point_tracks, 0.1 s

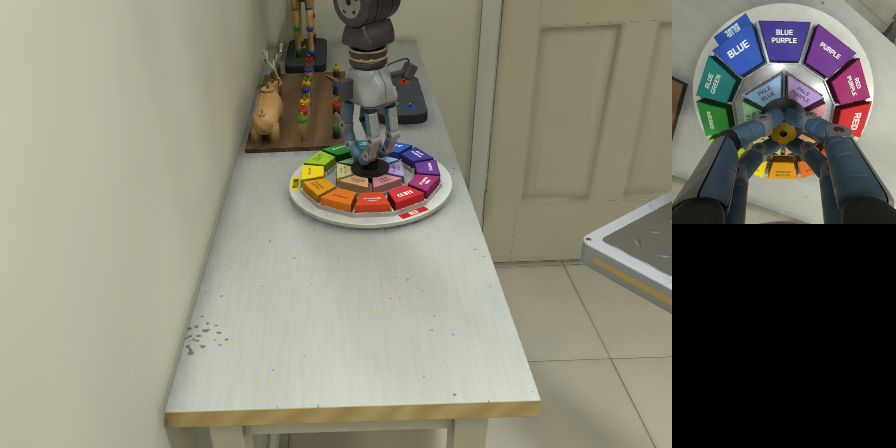R 57 -122 1086, 5 84 53, 53 43 -73, 0, tips 19 -7 145, 18 8 146, -18 9 147, -18 -11 147. Base. Camera 550, -5 -84 -54
0: (367.7, 81.5, 1.022)
1: (365.6, 148.1, 1.093)
2: (372.4, 152.3, 1.079)
3: (0.019, -0.007, 0.145)
4: (0.018, 0.008, 0.146)
5: (-0.018, 0.009, 0.147)
6: (-0.018, -0.011, 0.147)
base: (0.000, 0.000, 0.000)

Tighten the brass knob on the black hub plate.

0: (367.6, 81.4, 1.022)
1: (366.7, 147.8, 1.094)
2: (371.3, 152.5, 1.078)
3: (0.019, -0.002, 0.143)
4: (0.018, 0.001, 0.142)
5: (-0.018, -0.002, 0.142)
6: (-0.018, 0.000, 0.142)
